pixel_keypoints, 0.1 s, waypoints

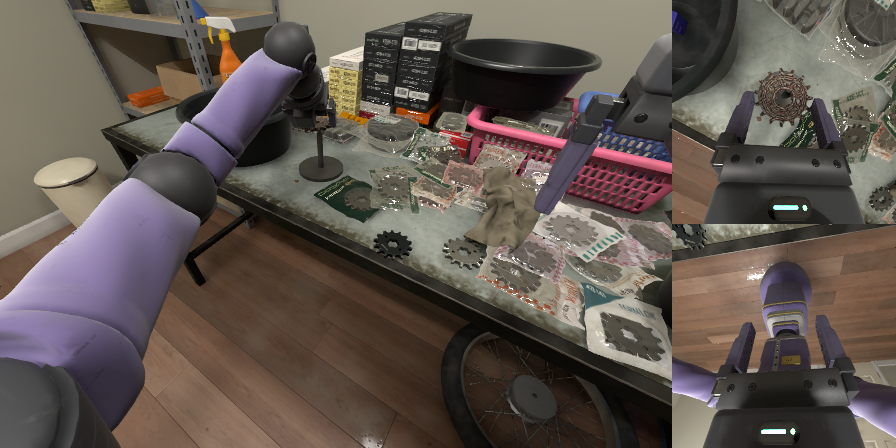R 184 -6 176, 0 73 68, 83 37 -41, 68. L -43 -199 520, 9 10 99, 99 8 -9, 64. Camera 329, 0 -73 -68

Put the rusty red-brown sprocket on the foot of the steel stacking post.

R922116496705451498868524498 L467286512498343511461340509
